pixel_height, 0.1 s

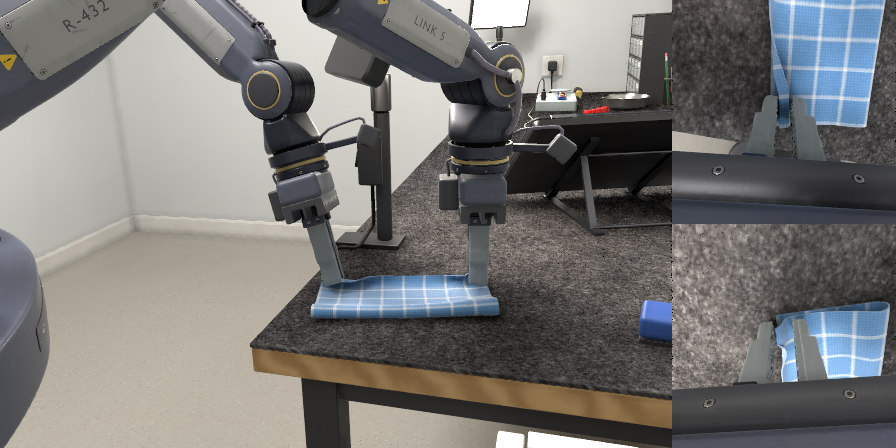R 152 276 682, -1 100 -1, -13 -1 -99, 15. L -18 275 694, 23 95 -20, -13 -18 -98, 11. Camera 297, -1 30 96, 100 5 0

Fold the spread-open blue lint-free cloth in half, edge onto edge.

R476269021500500500499 L331271023500500500505
